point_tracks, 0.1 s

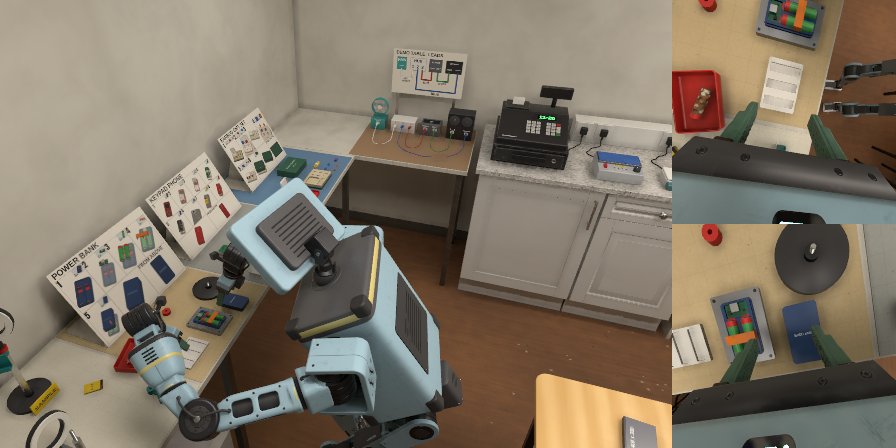R -384 246 1661, -32 70 64, 33 -55 76, 74. L -486 359 1427, 14 51 85, 95 18 -26, 70. Camera 2084, -1 -81 -58
0: (231.1, 271.6, 1.584)
1: (218.0, 302.5, 1.625)
2: (231.7, 284.5, 1.697)
10: (154.6, 329.8, 1.326)
11: (186.1, 346.4, 1.415)
12: (160.3, 338.9, 1.439)

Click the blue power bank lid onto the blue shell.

0: (236.4, 268.3, 1.608)
1: (223.5, 298.8, 1.649)
2: (236.7, 281.2, 1.721)
10: (154.6, 329.8, 1.326)
11: (186.1, 346.5, 1.415)
12: (160.2, 339.1, 1.439)
